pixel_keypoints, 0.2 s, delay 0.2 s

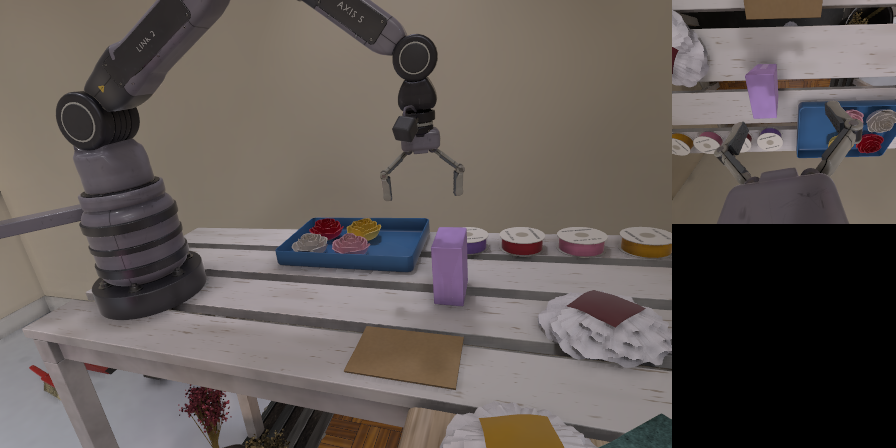R 133 -40 628, 12 93 35, -98 7 16, 92. Camera 362, -13 -93 -34

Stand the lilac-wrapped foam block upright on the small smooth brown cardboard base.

R607386514648502495575500531
